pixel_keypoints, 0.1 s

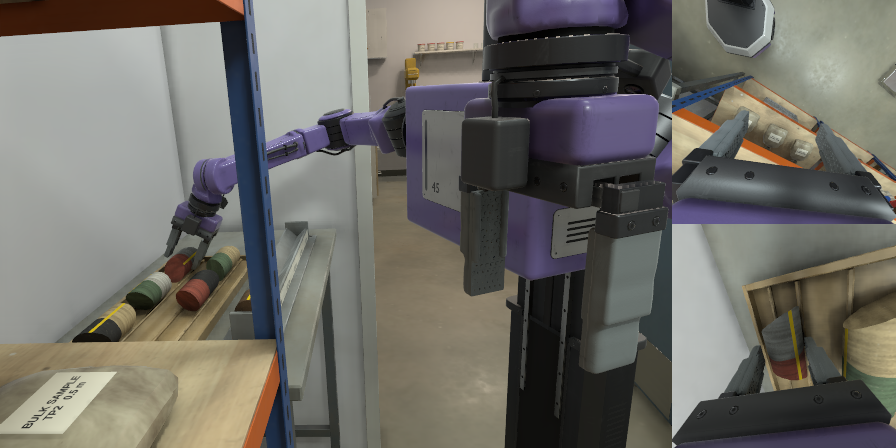R -353 76 1110, -42 87 27, 90 42 4, 57. L 123 49 294, 5 96 27, 33 24 -91, 94. Base. Camera 403, -5 -96 -27

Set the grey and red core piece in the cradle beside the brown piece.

R364485500331542500362563500 L711317500 B500500500
